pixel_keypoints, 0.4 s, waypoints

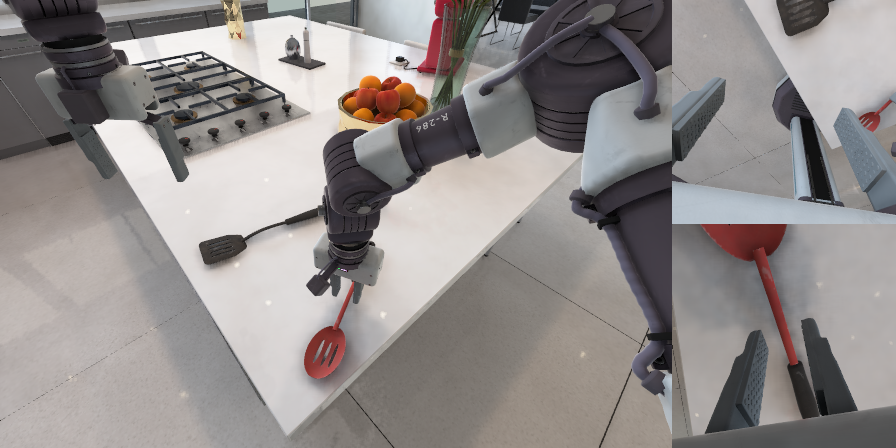R 20 140 579, 0 72 69, -92 -27 27, 32. L -289 -81 446, 0 72 70, 100 5 -5, 104. Head 4 44. Camera 532, 0 -72 -70

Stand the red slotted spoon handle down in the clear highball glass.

R511562533522624530498611529 L264294499348420500269416500
